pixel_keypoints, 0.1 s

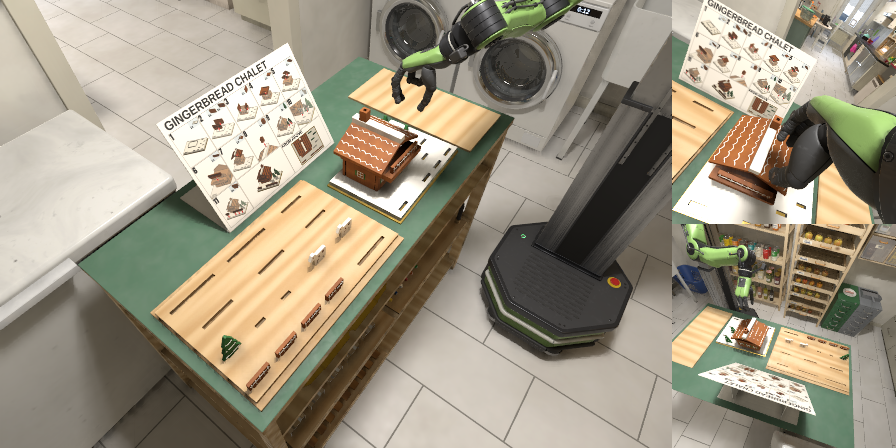R 169 -278 960, -8 70 71, -79 -48 39, 39, tips 15 20 124, 24 74 125, 6 74 125, -10 40 66. Base. Camera 836, -1 -62 -78

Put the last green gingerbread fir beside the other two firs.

R585238500582323501563311498t500500500i500500500m500500500r500500500 B549500501
